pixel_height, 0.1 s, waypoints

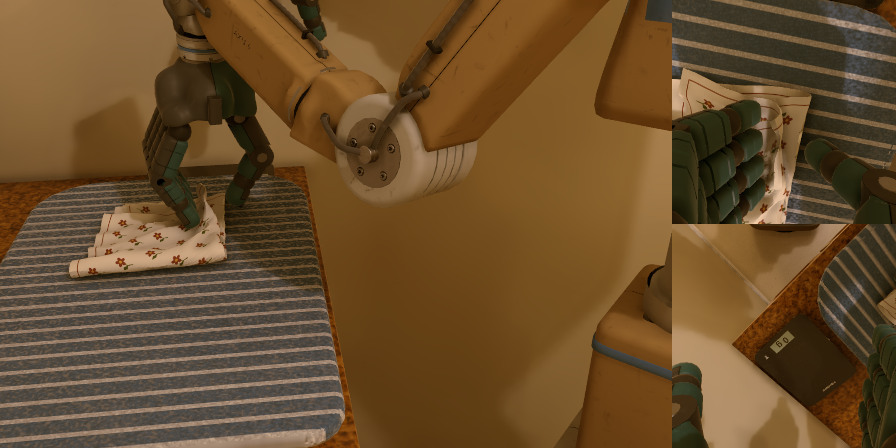R -94 249 1072, 0 100 0, -62 0 -78, 156, tips 0 -96 181, 43 93 184, 14 93 184, -14 93 184, -43 93 184. L -168 392 848, -6 100 5, 95 4 31, 40, tips 0 34 180, 43 -31 184, 14 -31 184, -14 -31 184, -43 -31 184. Camera 515, -1 46 89, 100 1 0

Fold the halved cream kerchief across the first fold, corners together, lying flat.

R274037266500500500500 L206161163509520514501t500501500i500500500m500499500r500499500l500500500
